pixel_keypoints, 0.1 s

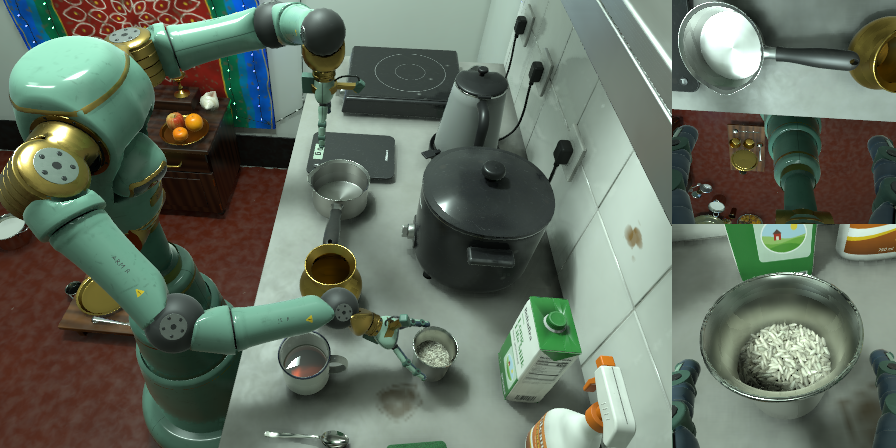R 150 215 808, 85 45 26, -19 74 -65, 83, tips 0 -50 96, 0 49 97. L -19 -176 837, 0 66 75, -10 75 -66, 83, tips 0 50 96, 0 -49 97. Camera 1720, 0 -66 -75

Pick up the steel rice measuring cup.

R535649506t500500500i500500500 L487260500485379500491327500
